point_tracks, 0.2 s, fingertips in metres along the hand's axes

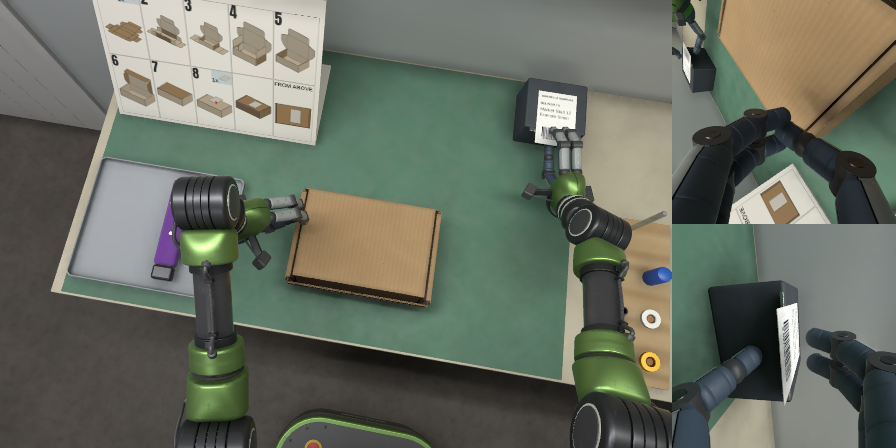R 427 -160 1002, -1 -91 42, 1 -42 -91, 36, tips 0 -27 145, 12 26 147, -12 26 147. L -68 -14 896, 68 -7 73, -65 42 64, 0, tips 0 2 144, 12 -3 145, -12 -3 146. Base. Camera 1760, 1 -26 -97
0: (566.1, 195.4, 0.951)
1: (548.3, 149.0, 1.027)
2: (559.6, 132.8, 0.977)
3 thumb: (0.000, -0.027, 0.145)
4 index: (0.012, 0.026, 0.147)
5 middle: (-0.012, 0.026, 0.147)
10: (240.4, 219.4, 0.808)
11: (292.8, 217.3, 0.902)
12: (299.7, 212.4, 0.890)
13 thumb: (0.000, 0.002, 0.144)
14 index: (0.012, -0.003, 0.145)
15 middle: (-0.012, -0.003, 0.146)
base: (0.000, 0.000, 0.000)

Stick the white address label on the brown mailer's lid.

0: (566.1, 195.3, 0.952)
1: (549.2, 147.6, 1.023)
2: (558.6, 134.2, 0.981)
3 thumb: (0.000, -0.023, 0.145)
4 index: (0.012, 0.020, 0.147)
5 middle: (-0.012, 0.021, 0.147)
10: (240.5, 219.3, 0.808)
11: (292.9, 217.3, 0.903)
12: (299.8, 212.3, 0.890)
13 thumb: (0.000, -0.009, 0.138)
14 index: (0.012, 0.006, 0.141)
15 middle: (-0.012, 0.006, 0.141)
